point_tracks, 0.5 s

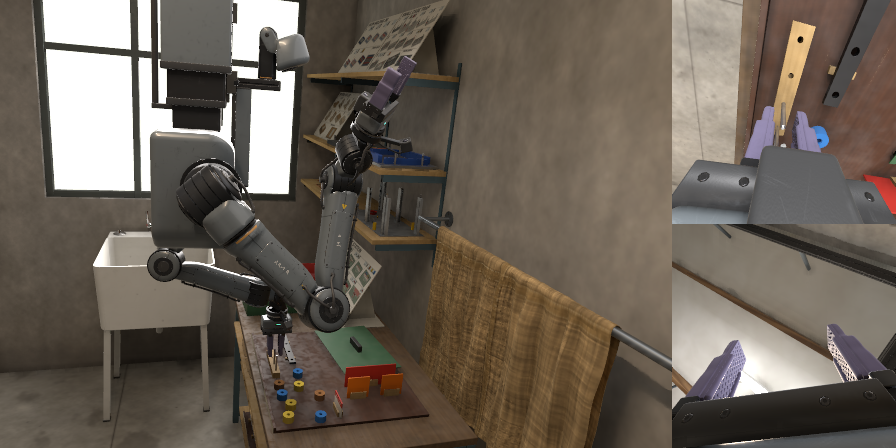R 123 -294 970, 41 -69 -59, 39 -46 80, 94. L -200 418 1661, -8 97 25, 95 -1 31, 24. Base. Camera 914, 8 -96 -25
0: (371.2, 120.5, 1.041)
1: (390.2, 76.2, 0.924)
2: (407.4, 63.4, 1.015)
10: (275.8, 316.6, 1.632)
11: (280.6, 349.7, 1.668)
12: (267.5, 350.8, 1.654)
base: (0.000, 0.000, 0.000)

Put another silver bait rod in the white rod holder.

0: (371.1, 120.5, 1.041)
1: (390.2, 76.2, 0.924)
2: (407.4, 63.5, 1.015)
10: (275.5, 317.1, 1.632)
11: (276.9, 350.4, 1.665)
12: (270.9, 350.9, 1.659)
